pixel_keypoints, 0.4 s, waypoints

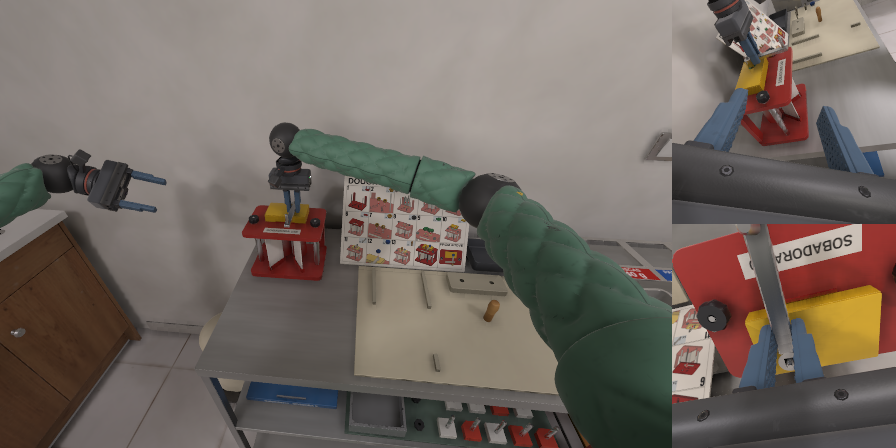R -128 -49 869, 0 81 59, -100 -6 7, 15. L -449 -73 717, 95 21 25, -11 93 -35, 65. Base. Camera 1562, 0 -81 -59

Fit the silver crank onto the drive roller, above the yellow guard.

R453425508461479507453478506 L265438500 B500500500
